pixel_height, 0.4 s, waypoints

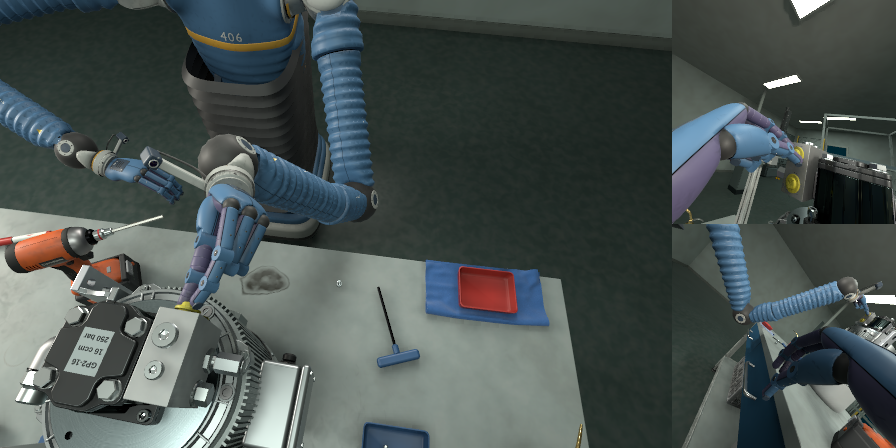R -418 795 505, 58 79 -21, 74 -61 -27, 30, tips 15 19 144, 23 64 142, 6 64 142, -10 65 137. L -143 363 108, -21 4 -98, -69 70 18, 0, tips 16 -32 144, 15 -57 142, 6 -35 72, -9 -35 58. Camera 837, 1 88 47, 100 -1 0

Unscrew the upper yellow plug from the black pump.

R172194041500500500499t500499500i500500500m500501501r500500500 L196288475496500480501t500502500i500498500m500500500r500501501
